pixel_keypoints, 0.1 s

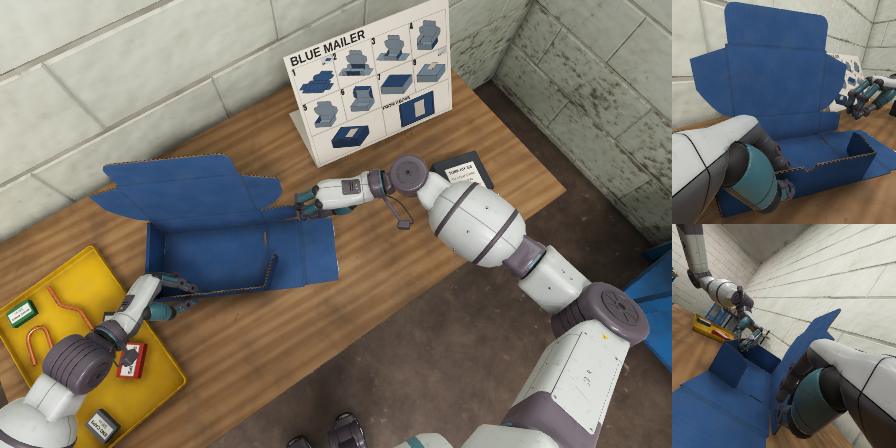R -62 -24 962, -59 32 74, -80 -12 -58, 3, tips 22 48 152, 30 71 154, 6 72 154. L -332 162 921, 56 13 82, 11 97 -22, 0, tips 23 -47 153, 32 -64 155, 7 -64 154. Base. Camera 978, 0 -33 -94

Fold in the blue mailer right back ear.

R504440530477469524472467529t500501499i500499500m500498500 L306606508356612507355599507t499472488i497519491m500509495 B500500500
